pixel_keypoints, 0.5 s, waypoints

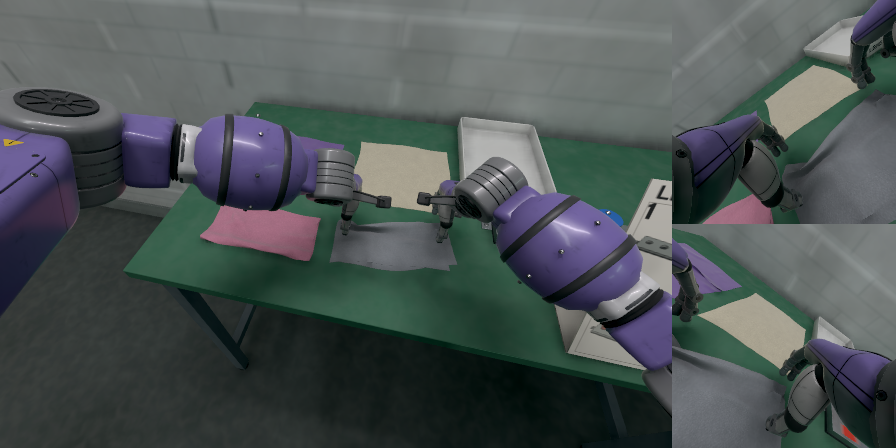R 217 -2 634, 0 64 77, 20 -75 63, 60, tips 15 9 124, 24 84 126, 7 85 126, -10 40 66. L 27 -17 648, 0 64 77, -20 75 -63, 60, tips 15 -10 125, 23 -84 125, 6 -85 125, -10 -40 66. Base. Head 12 50. Camera 540, 0 -64 -77

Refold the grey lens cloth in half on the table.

R617433563601504577599483535t501520498i500485499m499484498r500500500 L515434535511512540513478524t500494499i500507501m500507501r500500500 B500500500
